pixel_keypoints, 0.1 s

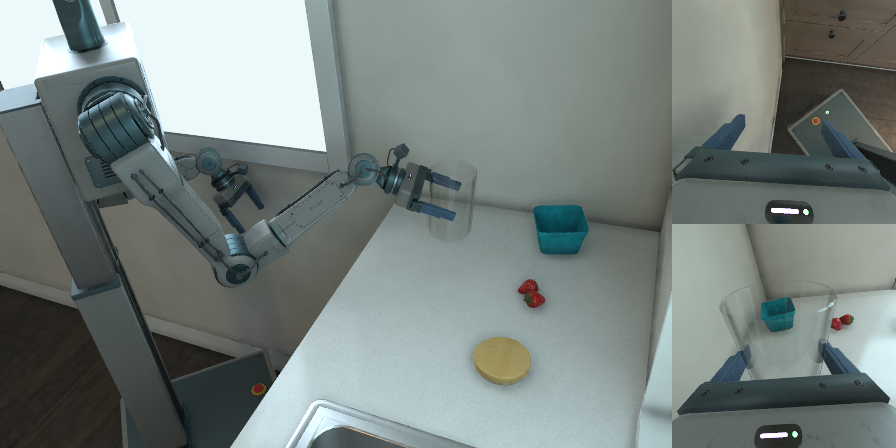R 260 -54 1351, 94 33 -5, -26 64 -72, 98. L -255 -20 1806, 52 76 38, -37 61 -70, 110. Camera 1798, -12 -81 -57

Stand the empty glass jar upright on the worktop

R561452513614453509609494511 L391441500404508500424470500
